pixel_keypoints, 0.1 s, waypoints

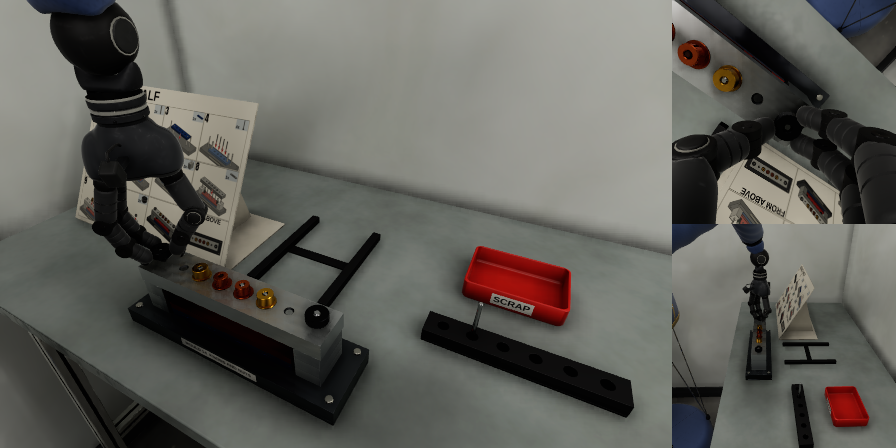R -244 27 532, 1 84 54, -99 6 -9, 16, tips 0 -19 176, 15 21 178, -15 17 177. Base. Camera 435, -1 -84 -54

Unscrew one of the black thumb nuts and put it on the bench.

R302408503334522509318531493t500513495i500489497m500492498 B500500500
